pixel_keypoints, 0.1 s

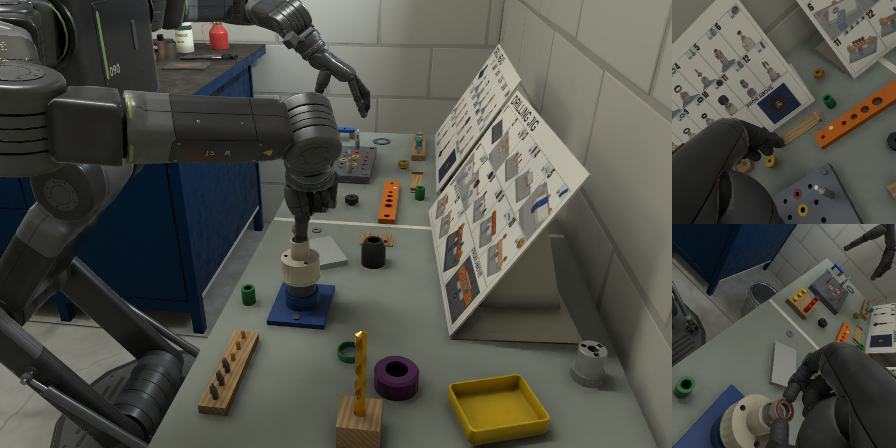R -51 14 845, 1 88 48, -5 -48 88, 8, tips 18 30 107, 18 62 108, 6 45 62, -10 42 56, -22 41 51. L 5 -258 1286, 1 89 46, -99 -5 12, 96, tips 15 12 123, 21 -106 124, 4 -106 125, -13 -107 122, -28 -104 102. Base. Camera 1334, -1 -89 -46

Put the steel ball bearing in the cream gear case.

R462404501465519505465510497t500505498i501493497m500500500r500500500l501500500 L501251500476329500526332500
